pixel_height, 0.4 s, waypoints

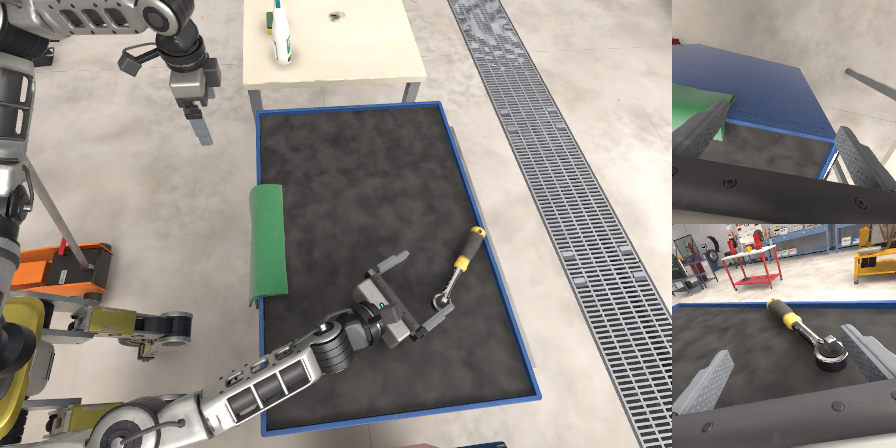R 184 612 205, 81 18 57, 57 0 -82, 110. L -225 518 501, 0 100 0, -11 0 99, 110. Camera 648, 4 89 46, 100 -4 0

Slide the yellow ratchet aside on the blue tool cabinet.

R422280037500499500500 L206114131
